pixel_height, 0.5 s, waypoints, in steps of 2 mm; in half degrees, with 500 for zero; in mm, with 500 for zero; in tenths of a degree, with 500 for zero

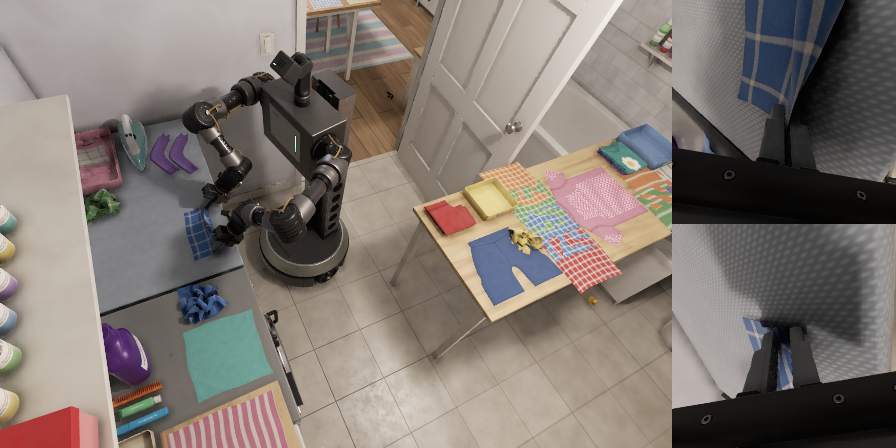R -444 1377 985, -62 74 -25, 69 67 28, 14. L -363 1379 783, -62 74 -25, 69 67 28, 2. Base. Camera 2238, 8 83 56, 100 -9 0

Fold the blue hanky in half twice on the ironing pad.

R202198434501499499501 L214247430500500500501 B500500500
